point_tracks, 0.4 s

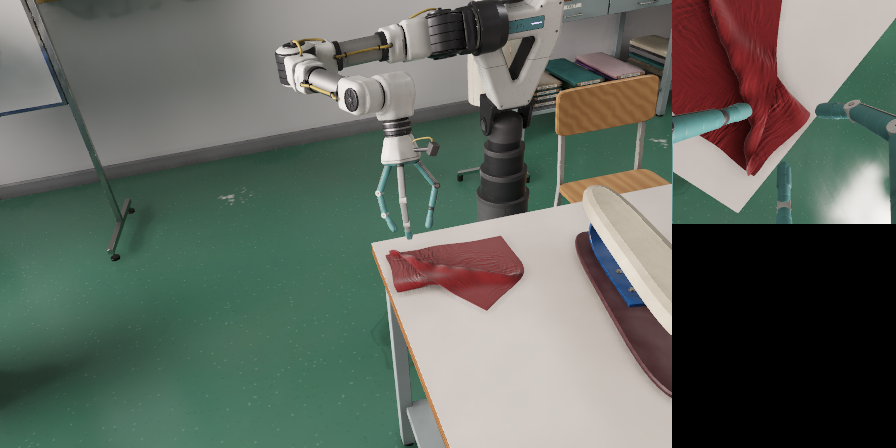R 161 9 1183, 16 96 24, -94 23 -27, 72, tips 0 -43 200, 37 21 200, -36 21 200. Base. Camera 787, -13 -84 -53
0: (402.2, 172.8, 1.154)
1: (428.3, 222.2, 1.196)
2: (390.2, 231.9, 1.171)
3: (0.000, -0.043, 0.200)
4: (0.037, 0.021, 0.200)
5: (-0.036, 0.021, 0.200)
base: (0.000, 0.000, 0.000)

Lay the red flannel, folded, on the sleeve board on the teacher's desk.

0: (437.4, 176.5, 1.063)
1: (462.5, 228.0, 1.115)
2: (417.8, 234.7, 1.113)
4: (0.036, 0.021, 0.200)
5: (-0.037, 0.021, 0.200)
